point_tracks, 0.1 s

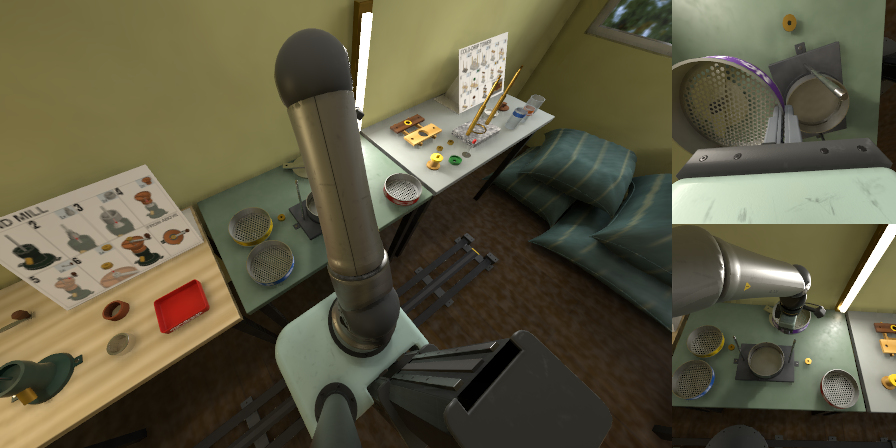R -11 -237 795, 0 54 84, 38 78 -50, 2. Camera 731, 0 -54 -84
0: (331.3, 125.3, 0.694)
1: (330.7, 154.2, 0.801)
2: (333.0, 158.1, 0.790)

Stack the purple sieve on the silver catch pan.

0: (318.4, 133.4, 0.684)
1: (319.4, 161.5, 0.790)
2: (321.6, 165.1, 0.780)
